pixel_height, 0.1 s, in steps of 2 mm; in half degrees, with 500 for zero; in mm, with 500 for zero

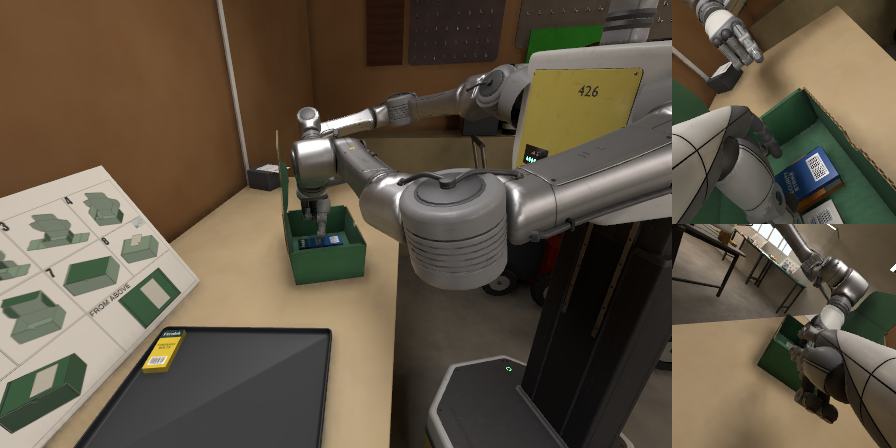R -51 322 947, 5 97 -24, 17 -24 -96, 0, tips 30 105 101, 29 155 105, 5 37 83, -10 34 77. L -54 359 715, 0 100 -2, 17 -2 -98, 29, tips 15 -19 122, 17 -81 123, 7 -48 71, -11 -44 63. Camera 1263, -2 43 90, 100 4 0

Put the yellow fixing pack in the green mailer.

R323186471500500500501t500500500i500500500m500500501r500500500 L320223467500500500501t500500500i500500500m500501508r500501506
